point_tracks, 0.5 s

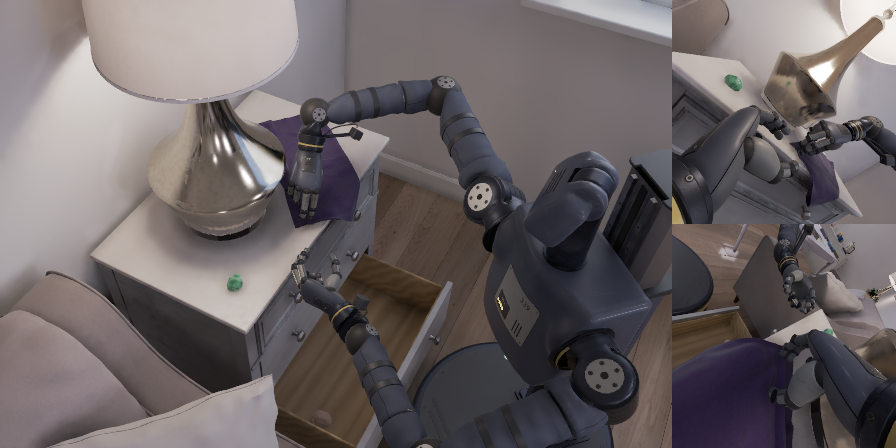R -69 -47 1705, -17 66 73, -4 74 -67, 52, tips 15 14 124, 23 80 125, 6 80 125, -10 40 66, -21 39 59. L -37 74 1578, 5 -76 65, 99 11 6, 43, tips 15 -18 124, 24 -76 125, 7 -76 125, -10 -40 66, -21 -39 60. Camera 2007, 1 -66 -75
0: (313.7, 167.8, 1.617)
1: (307.5, 192.7, 1.729)
2: (305.5, 214.2, 1.681)
3: (0.015, 0.014, 0.124)
4: (0.023, 0.080, 0.125)
5: (0.006, 0.080, 0.125)
6: (-0.010, 0.040, 0.066)
7: (-0.021, 0.039, 0.059)
10: (314.8, 300.7, 1.499)
11: (332.3, 257.8, 1.580)
12: (304.3, 254.6, 1.576)
13: (0.015, -0.018, 0.124)
14: (0.024, -0.076, 0.125)
15: (0.007, -0.076, 0.125)
16: (-0.010, -0.040, 0.066)
17: (-0.021, -0.039, 0.060)

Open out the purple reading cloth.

0: (313.6, 169.2, 1.620)
1: (307.4, 194.0, 1.732)
2: (305.5, 215.6, 1.684)
10: (314.8, 300.7, 1.499)
11: (332.4, 257.8, 1.580)
12: (304.3, 254.7, 1.576)
15: (0.007, -0.077, 0.125)
